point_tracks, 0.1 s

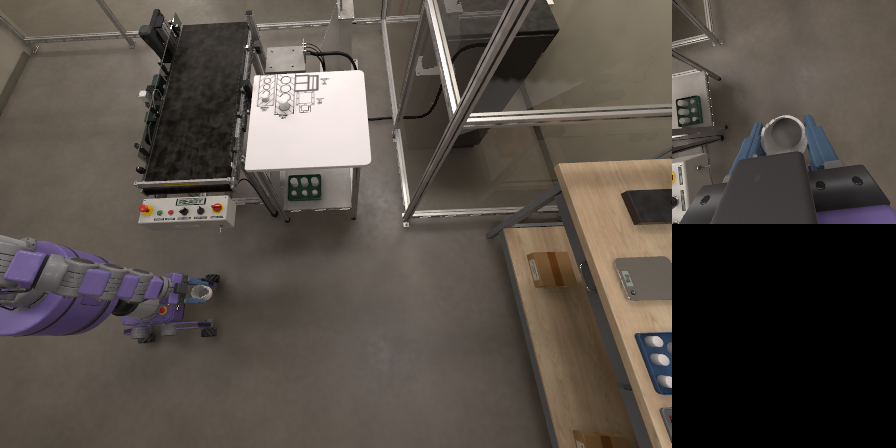R -474 242 990, 53 30 79, 2 93 -36, 51. Base. Camera 1223, -4 -36 -93
0: (166.6, 287.6, 0.895)
1: (202.4, 281.4, 1.003)
2: (199.3, 301.8, 0.977)
base: (0.000, 0.000, 0.000)

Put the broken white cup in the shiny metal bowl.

0: (166.5, 287.5, 0.895)
1: (202.1, 282.2, 1.001)
2: (199.3, 300.8, 0.978)
base: (0.032, -0.014, -0.006)
